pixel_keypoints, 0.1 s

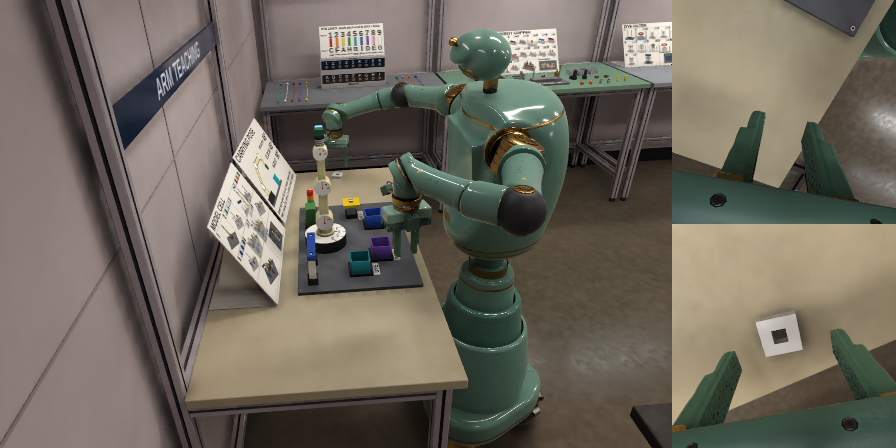R -1 -252 2087, 4 87 48, -98 -6 19, 76. L 173 63 1239, 5 87 50, 96 -17 20, 33. Base. Camera 1727, -5 -87 -50

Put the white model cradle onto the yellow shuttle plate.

R499374505511416505489414505 L569473500 B500500500
